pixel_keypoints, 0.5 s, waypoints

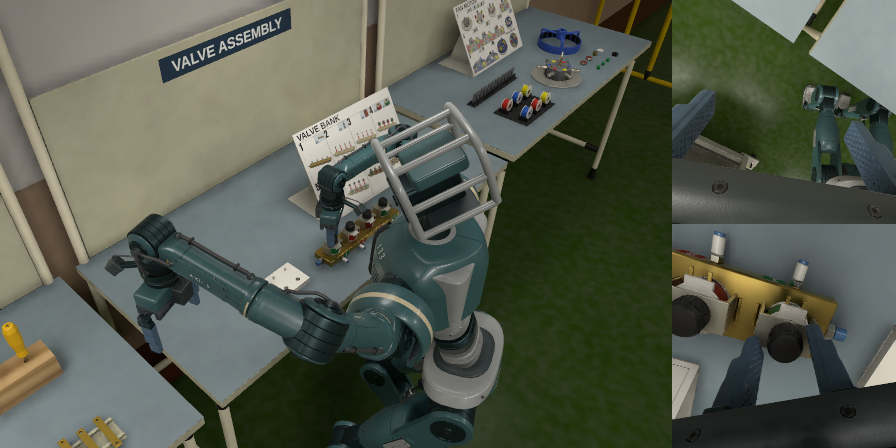R -10 38 1700, 1 75 66, -21 64 -74, 38. L -294 179 1087, 0 75 66, 38 -61 69, 110. Base. Camera 2039, 0 -75 -66

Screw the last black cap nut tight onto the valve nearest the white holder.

R495470500494512495498524505 L327576500 B500500500
